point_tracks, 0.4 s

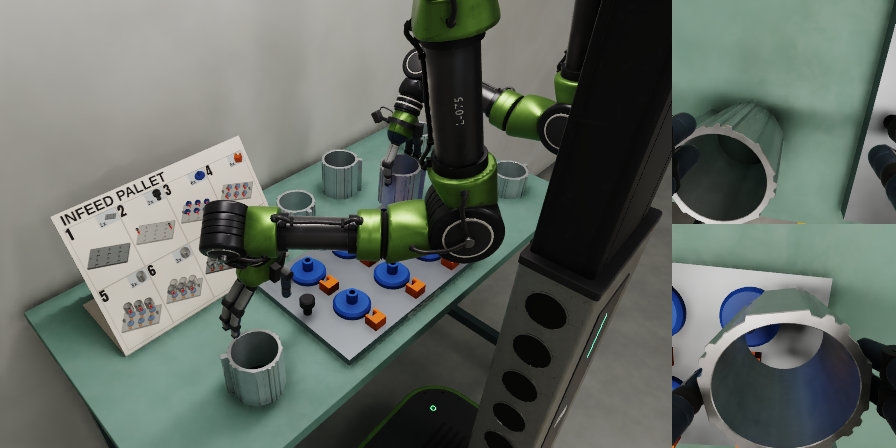R 150 -130 1280, 0 76 65, 57 -53 62, 88, tips 0 -52 145, 12 53 147, -12 53 147. L -138 153 987, -11 77 63, 68 -40 61, 113, tips 0 66 145, 12 -65 147, -12 -64 147. Base. Camera 864, 0 -78 -62
0: (402.7, 123.1, 1.202)
1: (387.1, 178.9, 1.247)
2: (410.0, 157.4, 1.314)
3: (0.000, -0.052, 0.145)
4: (0.012, 0.053, 0.147)
5: (-0.012, 0.053, 0.147)
10: (260.2, 259.3, 0.911)
11: (285.8, 289.7, 1.028)
12: (229.5, 326.4, 0.946)
13: (0.000, 0.066, 0.145)
14: (0.012, -0.065, 0.147)
15: (-0.012, -0.064, 0.147)
base: (0.000, 0.000, 0.000)

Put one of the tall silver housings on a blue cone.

0: (388.3, 132.3, 1.191)
1: (366.6, 181.6, 1.254)
2: (403.2, 173.9, 1.279)
3: (0.000, -0.026, 0.144)
4: (0.012, 0.031, 0.146)
5: (-0.012, 0.031, 0.146)
10: (243.6, 289.2, 0.856)
11: (263.3, 309.9, 0.982)
12: (237.9, 370.5, 0.880)
14: (0.012, -0.064, 0.146)
15: (-0.012, -0.065, 0.147)
